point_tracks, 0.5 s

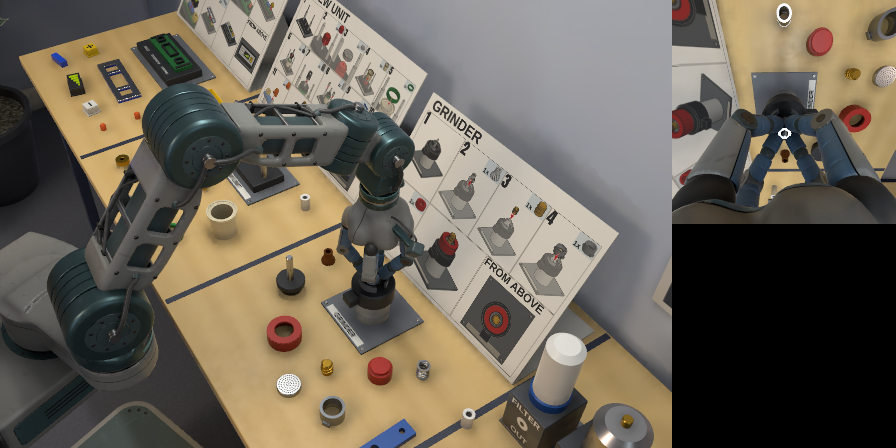R 64 73 1239, 0 70 71, -97 -17 17, 11, tips 0 -14 157, 15 0 157, 0 16 157, -15 0 157. Base. Camera 1845, 0 -71 -71
0: (377.0, 215.6, 1.153)
1: (383.3, 269.4, 1.236)
2: (364.6, 266.0, 1.241)
3: (0.000, -0.014, 0.157)
4: (0.015, 0.000, 0.157)
5: (0.000, 0.016, 0.157)
6: (-0.015, 0.000, 0.157)
base: (0.000, 0.000, 0.000)

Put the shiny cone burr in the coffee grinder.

0: (376.9, 217.0, 1.155)
1: (379.9, 269.9, 1.239)
2: (368.0, 267.8, 1.242)
3: (0.000, -0.012, 0.156)
4: (0.011, 0.000, 0.155)
5: (0.000, 0.012, 0.155)
6: (-0.011, 0.000, 0.155)
